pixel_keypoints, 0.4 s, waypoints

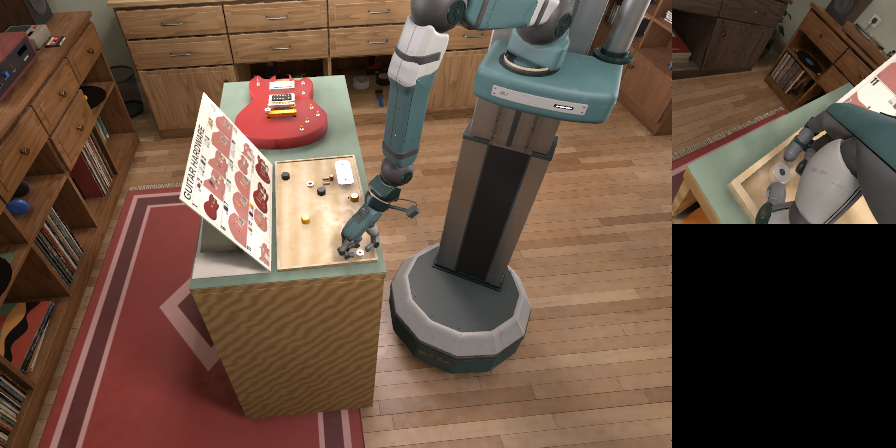R 60 76 1118, 7 76 65, -90 33 -28, 16, tips 17 25 106, 17 69 108, 6 43 75. Base. Camera 1728, -2 -69 -72

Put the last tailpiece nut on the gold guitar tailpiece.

R521490501528541499517546501t500505500i500495500m500500500 B500500500
